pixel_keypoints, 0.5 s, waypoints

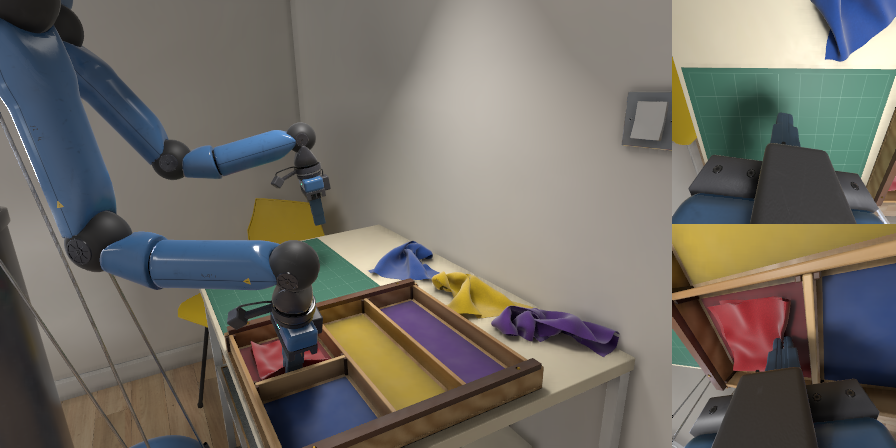R -75 245 791, -6 82 56, 41 53 -74, 2. L -45 -11 1218, 19 92 35, 24 30 -92, 0. Base. Camera 1286, -7 -95 -31

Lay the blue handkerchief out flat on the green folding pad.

R457632495453696499459716492 L473429500 B500500500
